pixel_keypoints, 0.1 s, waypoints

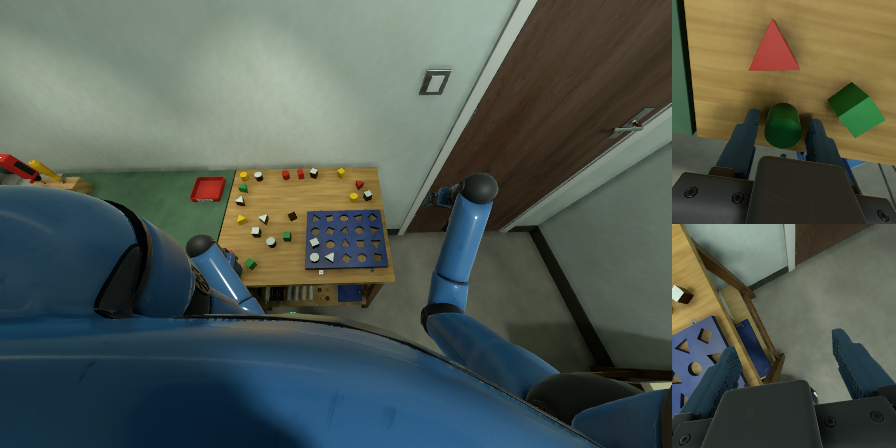R 349 -60 733, 11 8 99, 97 22 -13, 94. L -394 178 848, 0 50 87, 100 -2 1, 49. Base. Camera 1636, 0 -50 -87

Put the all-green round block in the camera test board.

R620460500 L381553501405568501387569501 B500500500
